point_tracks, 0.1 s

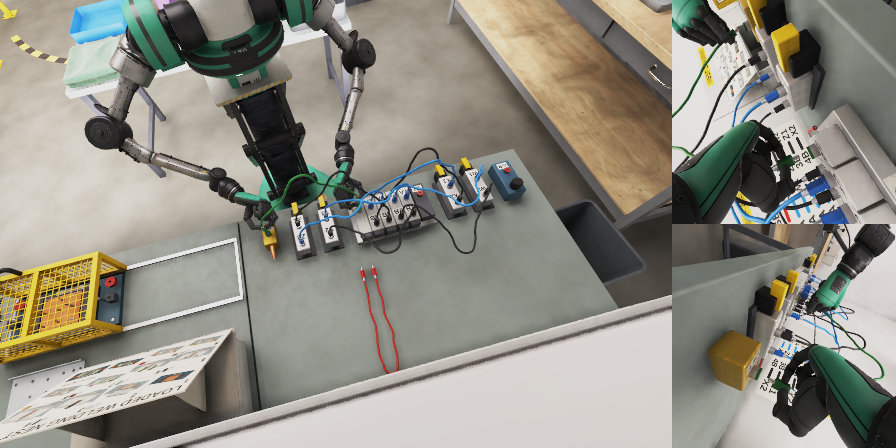R -226 19 1014, 27 95 -16, 96 -26 3, 2, tips 18 34 106, 19 57 109, 6 46 63, -10 43 56, -22 42 51. L 74 -61 1023, 67 73 -15, 74 -63 24, 2, tips 18 -34 106, 19 -57 107, 6 -45 62, -10 -43 55, -22 -42 50. Base. Camera 992, -9 -45 -89
0: (255.0, 193.5, 1.033)
1: (260.1, 230.0, 1.013)
2: (267.0, 228.2, 1.014)
3: (0.018, 0.034, 0.106)
4: (0.019, 0.057, 0.109)
5: (0.006, 0.046, 0.063)
6: (-0.010, 0.043, 0.056)
7: (-0.022, 0.042, 0.051)
10: (333.0, 177.3, 1.041)
11: (360.7, 201.7, 1.026)
12: (355.7, 206.0, 1.020)
13: (0.018, -0.034, 0.106)
14: (0.019, -0.057, 0.107)
15: (0.006, -0.045, 0.062)
16: (-0.010, -0.043, 0.055)
17: (-0.022, -0.042, 0.050)
base: (0.000, 0.000, 0.000)

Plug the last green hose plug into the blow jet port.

0: (255.1, 193.6, 1.032)
1: (260.6, 230.1, 1.013)
2: (266.7, 228.4, 1.013)
3: (0.019, 0.042, 0.102)
4: (0.020, 0.050, 0.105)
5: (0.006, 0.046, 0.062)
6: (-0.011, 0.042, 0.056)
7: (-0.021, 0.042, 0.051)
10: (333.0, 177.3, 1.041)
11: (360.5, 201.9, 1.025)
12: (356.0, 205.7, 1.020)
13: (0.019, -0.040, 0.103)
14: (0.020, -0.050, 0.103)
16: (-0.011, -0.043, 0.056)
